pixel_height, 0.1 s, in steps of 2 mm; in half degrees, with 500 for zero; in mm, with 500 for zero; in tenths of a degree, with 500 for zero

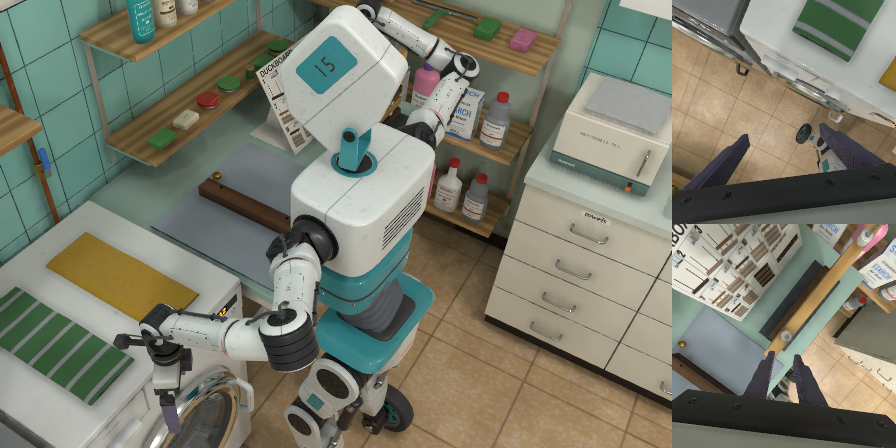R 126 1135 1717, 0 100 9, 100 0 -2, 34. L -277 1307 771, 0 100 -1, -9 1 100, 128. Base. Camera 2254, 3 71 71, 100 -5 0

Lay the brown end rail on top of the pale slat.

R355087558500496500500 B500500500
